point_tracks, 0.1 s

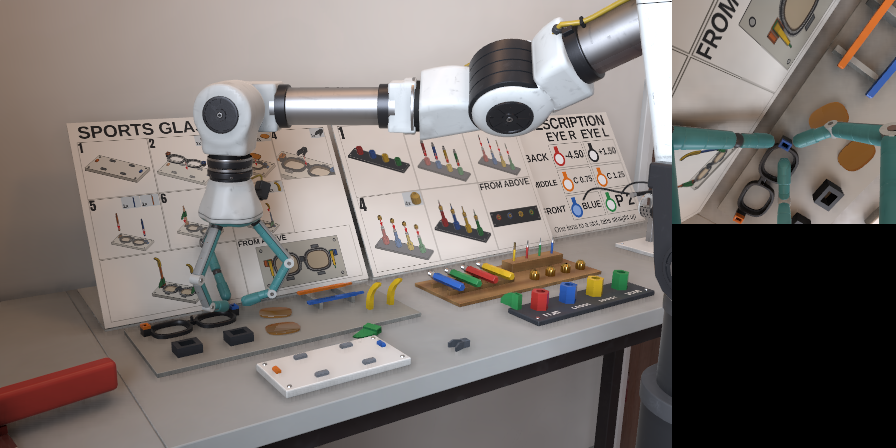R -146 133 986, -2 96 27, 57 24 -79, 25, tips 0 -19 167, 16 9 167, -17 10 167. Camera 369, 0 -97 -24
0: (230.2, 236.2, 0.953)
1: (224.5, 312.1, 1.004)
2: (238.9, 323.2, 0.968)
3: (0.000, -0.019, 0.167)
4: (0.016, 0.009, 0.167)
5: (-0.017, 0.010, 0.167)

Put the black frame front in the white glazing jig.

0: (230.4, 242.2, 0.956)
1: (226.5, 318.7, 1.003)
2: (238.2, 327.6, 0.974)
3: (0.000, -0.014, 0.167)
4: (0.012, 0.007, 0.167)
5: (-0.013, 0.007, 0.167)
